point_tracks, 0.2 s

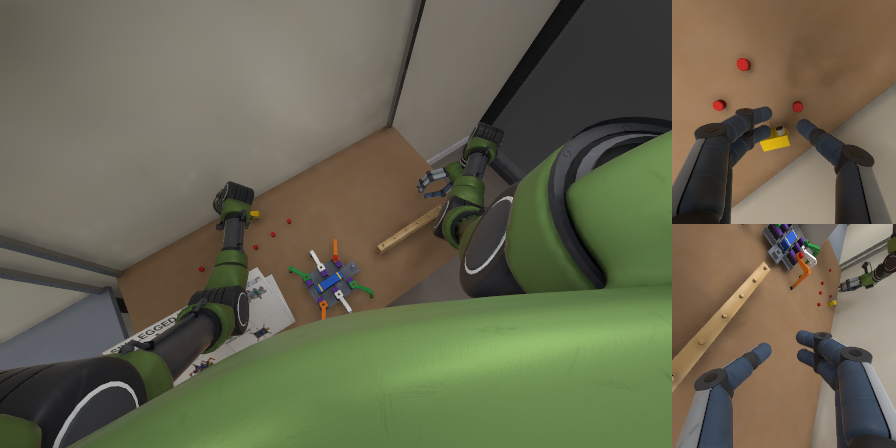R 308 -114 934, -77 45 46, -64 -51 -58, 27, tips 0 -22 146, 12 21 147, -12 22 147. L -355 -9 995, -1 40 92, -95 -28 11, 27, tips 0 23 146, 12 -21 147, -12 -22 147. Base. Camera 1006, 0 -38 -93
0: (458.4, 171.3, 0.879)
1: (427.4, 193.9, 0.948)
2: (421.3, 186.0, 0.921)
3: (0.000, -0.022, 0.146)
4: (0.012, 0.021, 0.147)
5: (-0.012, 0.022, 0.147)
10: (226.9, 205.4, 0.886)
11: (232.5, 218.7, 0.998)
12: (244.2, 222.2, 0.993)
13: (0.000, 0.023, 0.146)
14: (0.012, -0.021, 0.147)
15: (-0.012, -0.022, 0.147)
base: (0.000, 0.000, 0.000)

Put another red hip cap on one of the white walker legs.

0: (458.5, 171.4, 0.879)
1: (427.5, 194.0, 0.948)
2: (421.4, 186.1, 0.920)
3: (0.000, -0.022, 0.145)
4: (0.012, 0.022, 0.147)
10: (222.6, 207.2, 0.914)
11: (229.0, 219.3, 1.027)
12: (240.2, 223.1, 1.022)
13: (0.000, 0.023, 0.145)
14: (0.012, -0.022, 0.147)
